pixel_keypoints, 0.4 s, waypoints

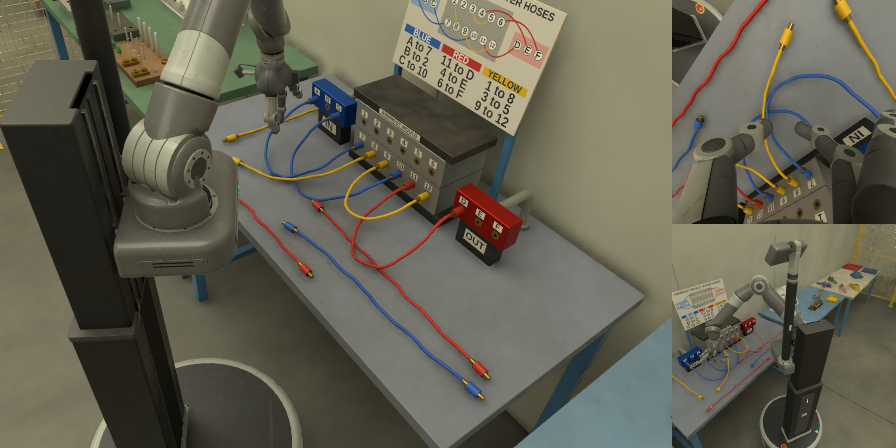R -157 -281 1568, 0 72 69, 19 -68 71, 29, tips 0 -27 176, 30 123 159, 0 25 178, -30 122 159. Base. Camera 1026, 5 -74 -67

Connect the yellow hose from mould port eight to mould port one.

R414300523411363522420350520t500500500i500503498m500500500r500503497
